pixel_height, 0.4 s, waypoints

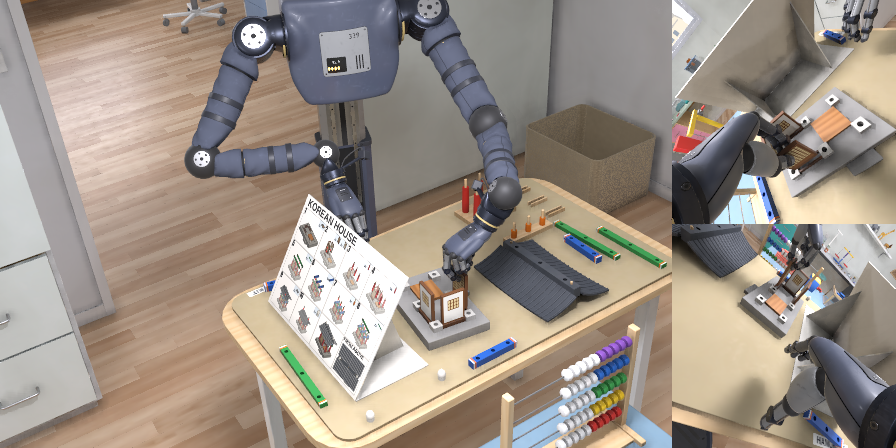R -56 1161 1726, 0 100 0, 44 0 -90, 96, tips 15 -12 123, 21 106 124, 4 106 125, -13 107 122, -28 104 102. L 186 1128 1481, 1 100 -2, 95 0 30, 3, tips 15 -38 125, 24 -57 126, 7 -55 125, -10 -43 56, -22 -41 51. Base. Camera 1263, -5 55 84, 100 9 0

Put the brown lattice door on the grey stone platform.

R354233102t500500500m500500500r500500500 L459274131500500500497t501483494i499506498m499510495r500500500l500500500 B500500501
